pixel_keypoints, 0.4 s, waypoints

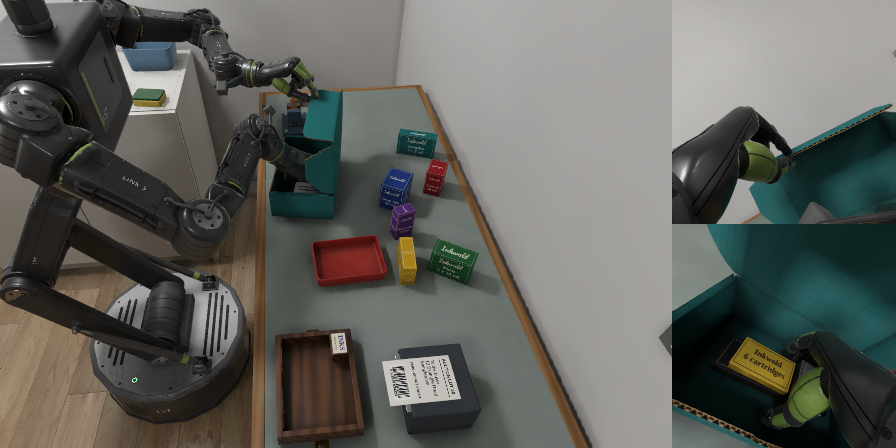R -73 -101 1169, 4 56 83, 100 4 -7, 79, tips 15 0 125, 21 94 125, 4 94 125, -12 94 122, -28 95 107. L -54 -298 1070, 77 60 22, -59 53 61, 0, tips 15 -39 124, 17 -54 124, 6 -45 63, -10 -43 56, -22 -42 51. Base. Camera 789, 1 -69 -72

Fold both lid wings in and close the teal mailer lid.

R466394503455441502487443503t500505500i500500500m500499500r500500500l500500500 L439267510474326516481315512t503472487i505525487m500500500r500501500l500500500 B500500500
